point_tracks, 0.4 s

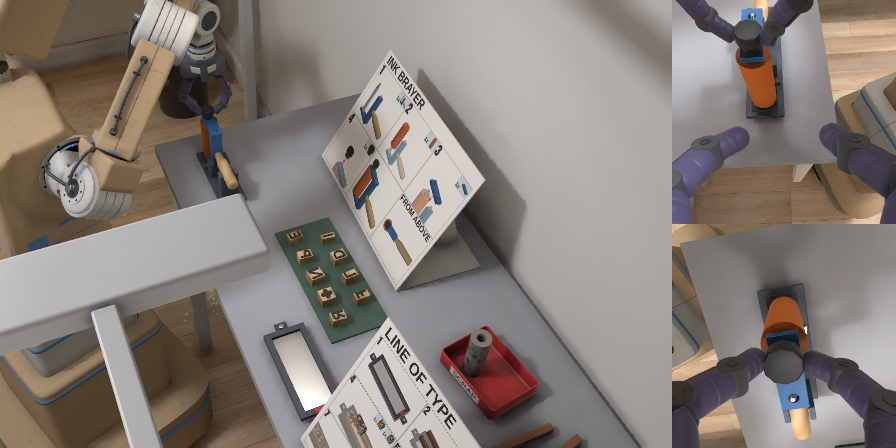R -277 -248 1726, -4 67 74, 98 -13 17, 21, tips 0 -19 145, 0 19 146. L -349 -326 1773, 25 96 9, -92 27 -29, 46, tips 0 32 146, 0 -31 147. Base. Camera 1266, 4 -67 -74
0: (201.5, 62.0, 1.638)
1: (196.7, 108.8, 1.723)
2: (215.9, 106.8, 1.730)
3: (0.000, -0.019, 0.145)
4: (0.000, 0.019, 0.146)
10: (162.7, 22.3, 1.763)
11: (162.7, 78.9, 1.764)
12: (191.8, 72.6, 1.783)
13: (0.000, 0.032, 0.146)
14: (0.000, -0.031, 0.147)
base: (0.000, 0.000, 0.000)

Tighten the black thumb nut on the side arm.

0: (201.5, 62.1, 1.638)
1: (201.4, 105.8, 1.731)
2: (211.5, 109.9, 1.722)
3: (0.000, -0.003, 0.139)
4: (0.000, -0.003, 0.136)
10: (162.7, 22.3, 1.762)
11: (162.6, 78.9, 1.764)
12: (191.8, 72.6, 1.783)
13: (0.000, 0.031, 0.146)
14: (0.000, -0.031, 0.146)
